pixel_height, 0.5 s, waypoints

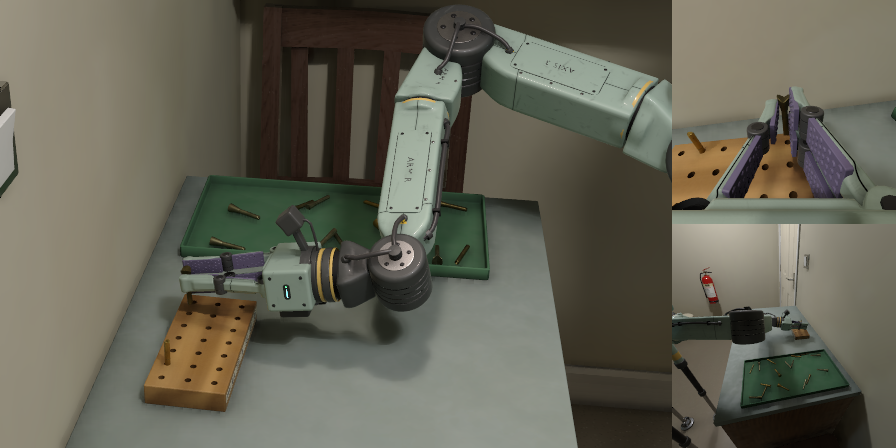R -139 713 1136, -97 17 17, 18 9 98, 9. Base. Camera 790, 2 49 87, 100 -4 0

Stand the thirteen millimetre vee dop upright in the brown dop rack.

R196286066503500507491 B500500500
